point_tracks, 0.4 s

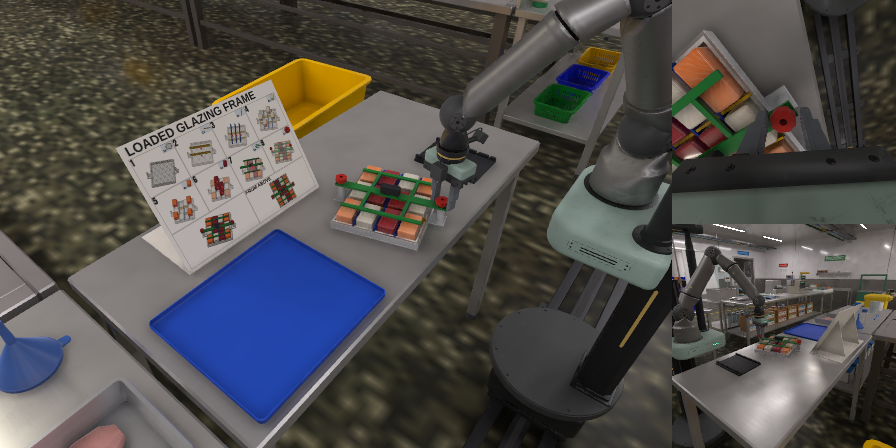R 254 -57 1110, 1 76 65, 62 50 -60, 37. Base. Camera 749, -1 -76 -65
0: (449.9, 155.9, 1.032)
1: (433.2, 193.5, 1.127)
2: (451.6, 204.9, 1.093)
base: (0.000, 0.000, 0.000)

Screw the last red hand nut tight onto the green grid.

0: (449.8, 156.0, 1.032)
1: (430.0, 198.8, 1.112)
2: (454.4, 199.5, 1.109)
